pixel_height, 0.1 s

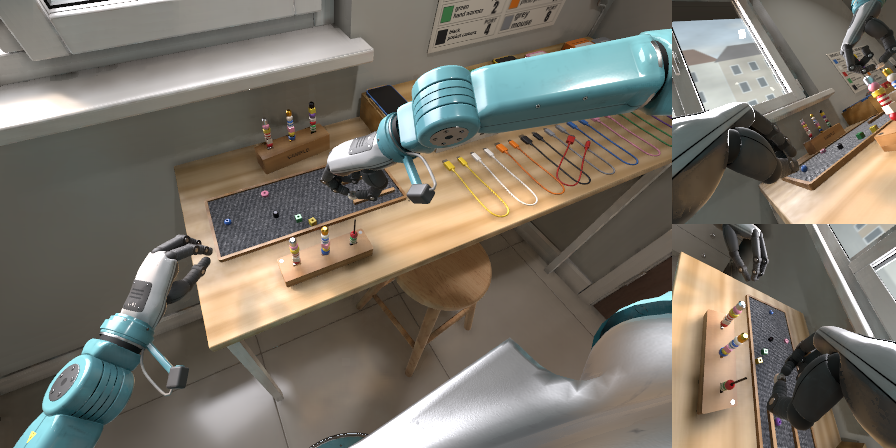R 28 407 366, 5 99 13, -94 0 34, 3, tips 18 33 106, 19 59 108, 6 44 65. L -222 466 279, 32 59 74, 0 79 -62, 2, tips 15 -38 124, 21 -55 125, 4 -56 125. Base. Camera 521, 0 80 60, 100 0 0

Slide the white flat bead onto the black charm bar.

R354206112499507500497t500503499i500498498m500499500 L202256055500500500499t500500500i500500500m500500500 B500500500
